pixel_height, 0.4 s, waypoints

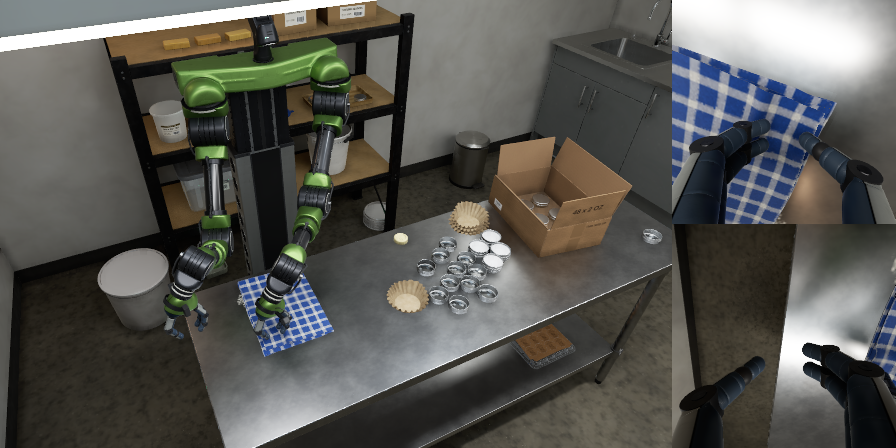R -424 1126 912, 2 100 1, 79 -2 62, 40, tips 0 -29 145, 12 28 147, -12 28 147. L -193 1204 970, 2 100 1, -79 2 -61, 31, tips 0 25 145, 12 -23 146, -12 -24 147. Camera 1241, 0 63 78, 100 0 0

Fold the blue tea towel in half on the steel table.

R189329115500500500501t500500500i500500500m500500500 L274334026500500500501t500500500i500500500m500499499
